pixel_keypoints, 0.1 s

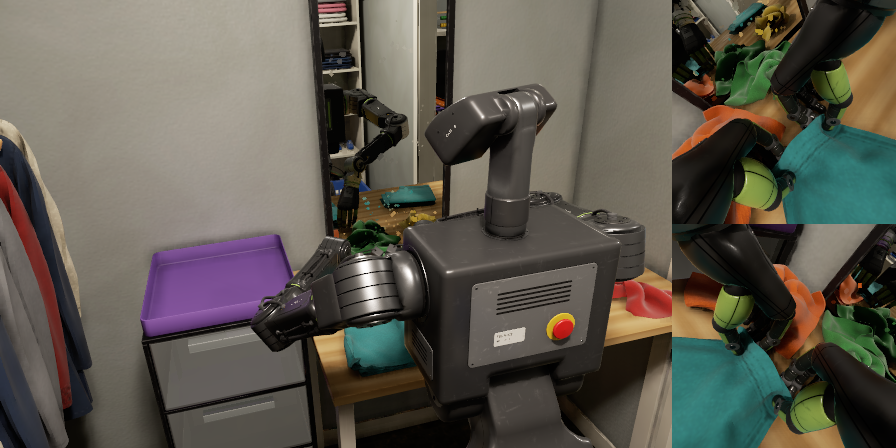R 150 196 1452, -2 96 28, -61 -23 76, 2, tips 17 42 122, 21 59 125, 4 59 124, -13 56 122, -28 57 110. L 70 208 1436, 19 93 32, -21 36 -91, 2, tips 16 -42 122, 22 -58 124, 4 -60 124, -12 -56 122, -27 -58 109. Base. Camera 1580, -6 -92 -40

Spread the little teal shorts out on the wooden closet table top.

R554541499553602501550599496t500508497i500492497m500497499r500499500l500500500 L517551499523611501525607496t500492497i499507498m500503499r500501500l500501500 B500500500
